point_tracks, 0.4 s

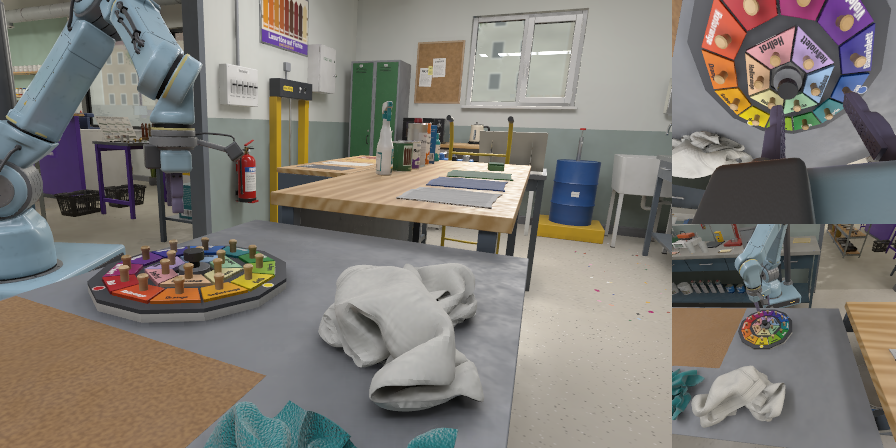R -252 -31 683, -3 97 22, -46 -21 86, 57. Base. Camera 268, 3 -97 -23
0: (172.1, 126.3, 0.656)
1: (179.8, 208.1, 0.650)
2: (173.1, 199.8, 0.716)
base: (0.000, 0.000, 0.000)

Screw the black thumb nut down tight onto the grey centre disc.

0: (150.2, 102.5, 0.659)
1: (158.2, 184.2, 0.648)
2: (152.9, 177.4, 0.723)
base: (0.000, 0.000, -0.001)
